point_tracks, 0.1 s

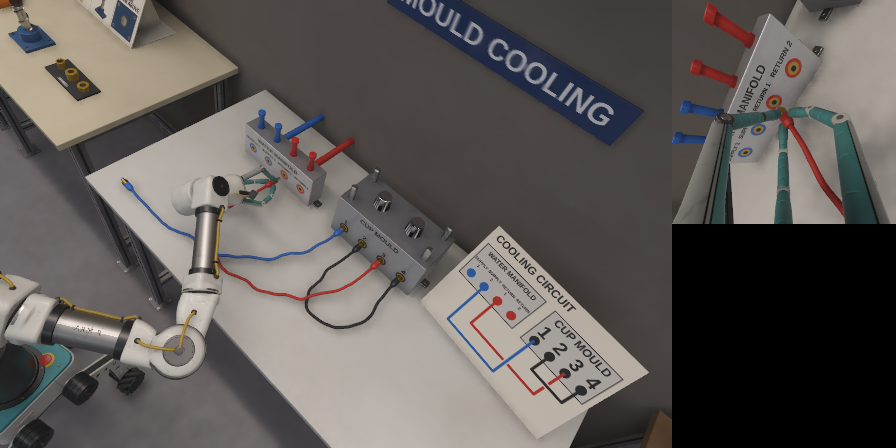R -193 -122 1250, 50 -20 84, -47 75 46, 14, tips 0 -12 199, 13 6 199, -13 6 199. Base. Camera 1030, 18 -56 -81
0: (241.2, 187.0, 1.149)
1: (271.6, 176.9, 1.242)
2: (266.9, 186.2, 1.258)
3: (0.000, -0.012, 0.199)
4: (0.013, 0.006, 0.199)
5: (-0.013, 0.006, 0.199)
base: (0.000, 0.000, 0.000)

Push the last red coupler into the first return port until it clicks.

0: (243.9, 184.5, 1.154)
1: (272.9, 176.6, 1.250)
2: (270.1, 182.1, 1.260)
3: (0.000, -0.011, 0.199)
4: (0.004, 0.003, 0.196)
5: (-0.004, 0.004, 0.196)
